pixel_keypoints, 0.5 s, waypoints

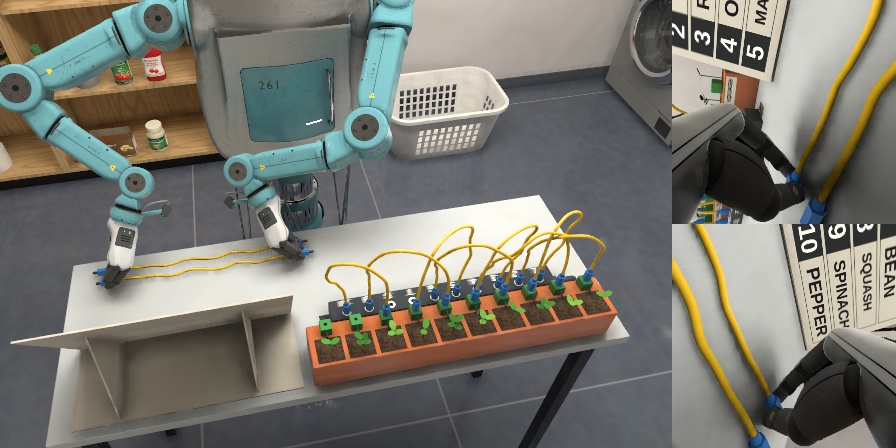R -490 121 1233, -55 67 50, 22 69 -69, 1, tips 14 35 124, 16 58 125, 7 44 65. L -82 62 1283, 58 50 64, -17 -69 70, 1, tips 14 -36 124, 16 -58 125, 6 -44 67. Base. Camera 987, -1 -69 -72

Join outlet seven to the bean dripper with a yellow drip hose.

R297500469280555472280562475t504517494i503482493m500501497 L432474473464516474465523477t504476490i505526488m500499495 B500500500
